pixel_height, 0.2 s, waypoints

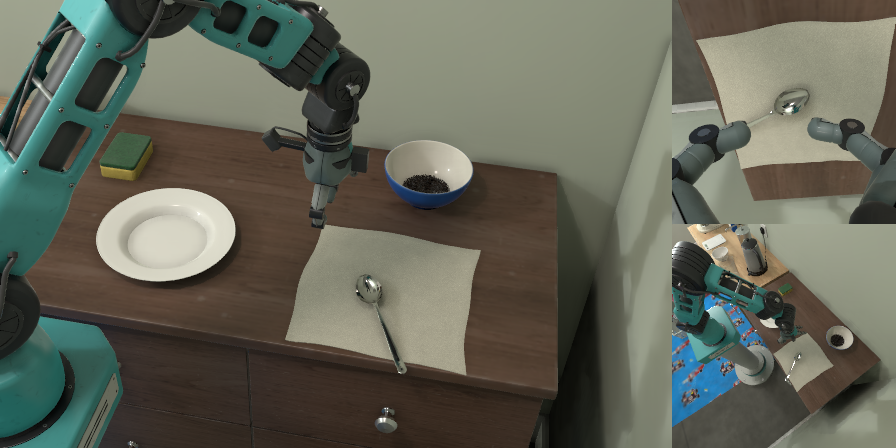R 11 801 924, -1 100 0, 24 0 97, 34, tips 0 -28 107, 19 86 109, 0 21 109, -19 86 109. Camera 962, 2 67 75, 100 -3 0

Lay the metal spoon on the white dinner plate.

R341230136500534500493t500506501i500500500m500498500r500500500
